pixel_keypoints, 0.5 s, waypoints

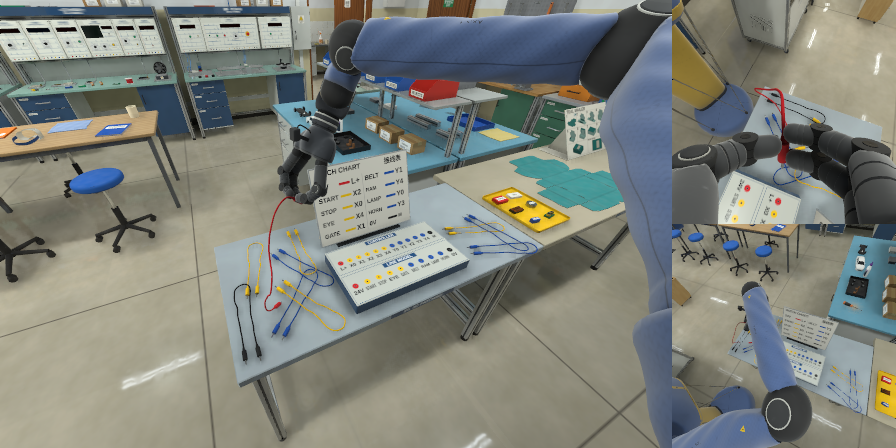R -99 -61 669, -39 89 24, -68 -46 58, 2, tips 0 -14 160, 15 9 160, -15 13 161. Base. Head -5 38. Camera 751, 0 -78 -62

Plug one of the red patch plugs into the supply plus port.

R517448575484497569483492565t500516490i500488493m500485492 B500500500
